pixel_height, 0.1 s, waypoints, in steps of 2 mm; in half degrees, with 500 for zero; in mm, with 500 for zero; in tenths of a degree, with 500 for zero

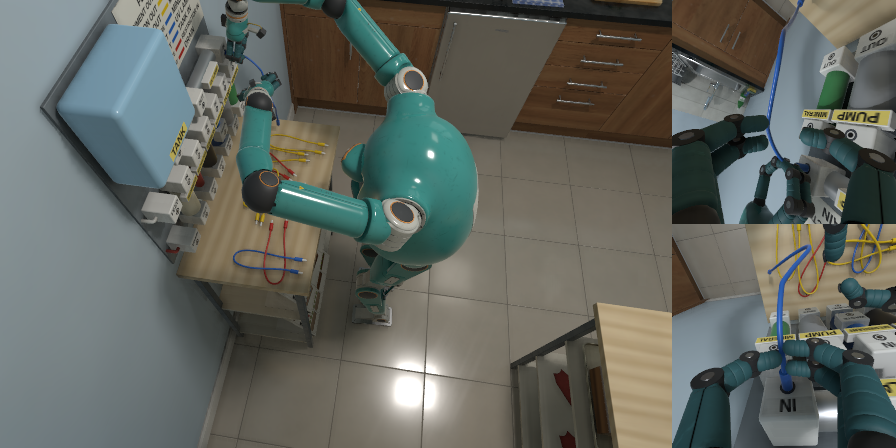R -294 888 1073, -16 98 7, -24 3 -97, 1, tips 0 -11 130, 12 7 131, -12 9 130. L -238 934 1004, -16 48 86, -90 28 -33, 30, tips 0 25 129, 12 -23 130, -12 -23 131. Base. Camera 2109, 0 88 48, 100 0 0

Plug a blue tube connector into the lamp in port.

R238056611500500500524t500488500i500514500m500512500 L258083587500500500499t500500501i500500500m500500500 B500500500
